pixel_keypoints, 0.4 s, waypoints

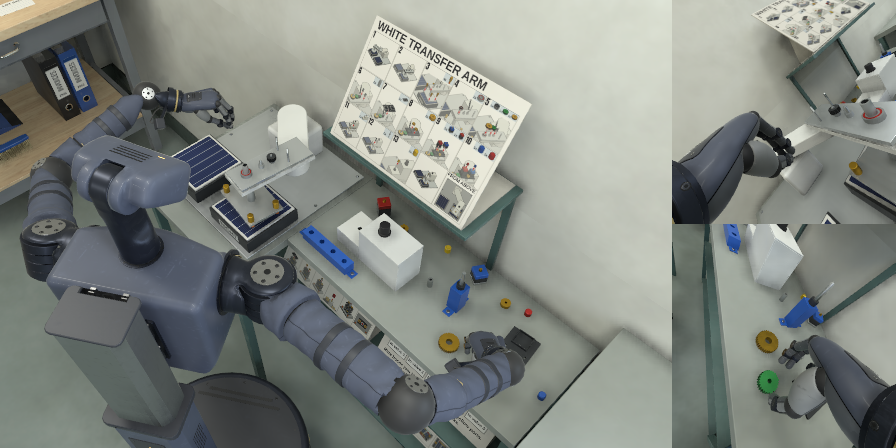R 323 326 1416, 1 62 78, -2 -78 62, 48, tips 15 15 124, 24 79 125, 7 78 125, -10 40 66, -21 39 59. L -296 -275 1653, 52 46 72, -84 44 33, 0, tips 15 -41 124, 23 -50 125, 7 -50 125, -10 -41 61, -22 -40 55. Base. Camera 2101, -2 -62 -78

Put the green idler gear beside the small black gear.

R639680518634732519629697515t500504500i500496500m500496500r500500500l500500499 L362309500389352500395346500t500496499i499502499m500502499r500500501l500500500 B500500501
